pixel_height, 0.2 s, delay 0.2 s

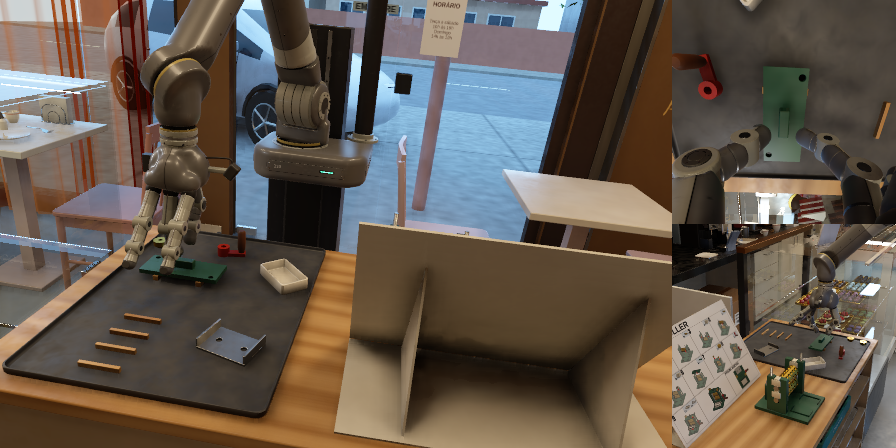R -242 386 778, 0 100 -1, -15 -1 -99, 27, tips 0 -26 176, 30 124 157, 0 23 178, -30 125 157. Base. Camera 464, 3 39 92, 100 -9 0

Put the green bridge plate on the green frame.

R182254048501500500497t500502500i500501499m500499500r500500499 B500500500
